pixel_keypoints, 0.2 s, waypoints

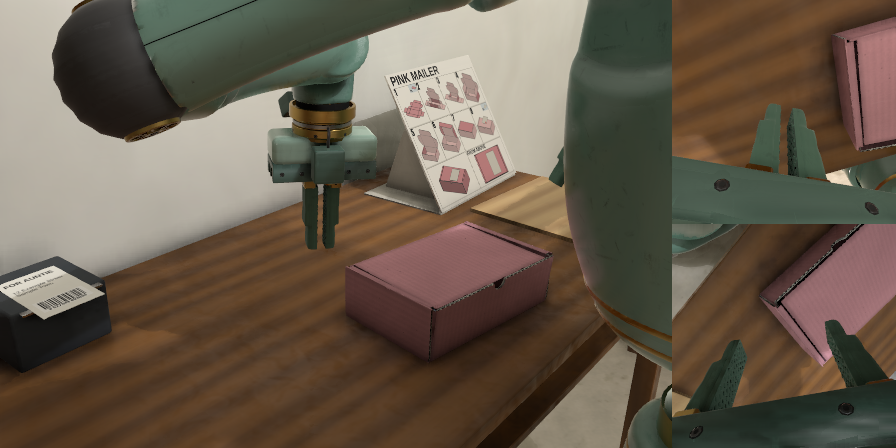R 315 -50 903, -42 86 29, -86 -28 -42, 70. L -18 14 796, -3 92 38, 98 -6 20, 8. Base. Camera 463, 0 -92 -38

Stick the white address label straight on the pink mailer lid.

L474369486472523490444520489 B500500500
